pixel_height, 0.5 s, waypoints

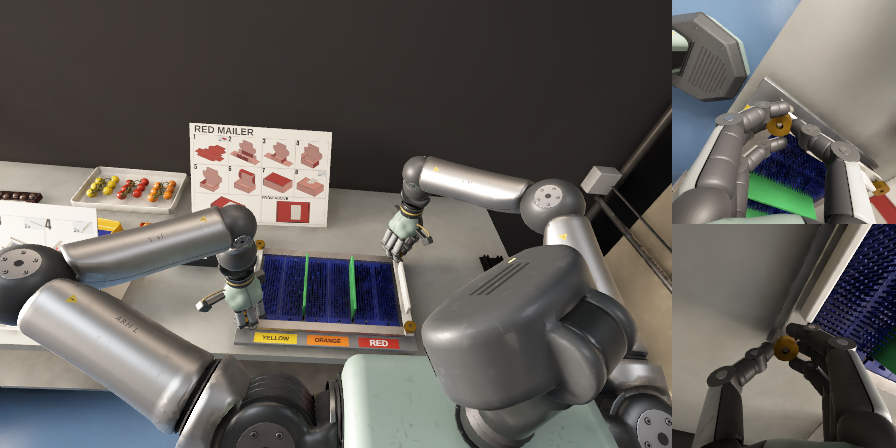R 266 762 716, 1 100 -7, -85 -3 -53, 24, tips 0 -20 145, 23 11 146, 0 22 148, -23 12 146. L -130 762 482, 0 100 5, -58 -4 82, 22, tips 0 15 143, 23 -3 141, 0 -24 147, -23 -2 141. Base. Camera 806, 7 68 73, 99 -11 0

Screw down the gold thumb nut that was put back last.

R398252044500500500485t500503499i500500500m500492498r500500500 L245314045500628506486t500491496i500493503m500514497r500493503 B500500500
